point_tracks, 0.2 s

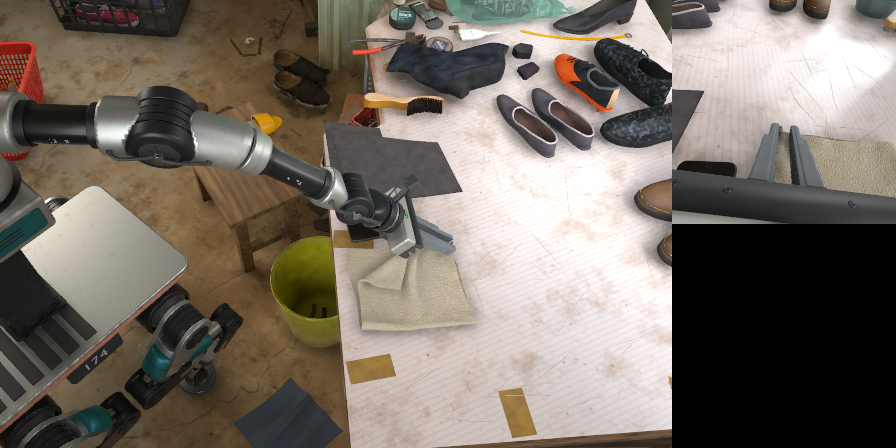R 226 41 1281, 73 32 60, 13 80 -58, 16. Camera 1652, 1 -58 -81
0: (406.7, 224.5, 1.208)
1: (443.4, 235.8, 1.291)
2: (447.5, 250.1, 1.270)

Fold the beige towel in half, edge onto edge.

0: (406.9, 223.2, 1.205)
1: (443.7, 234.7, 1.288)
2: (447.8, 249.0, 1.267)
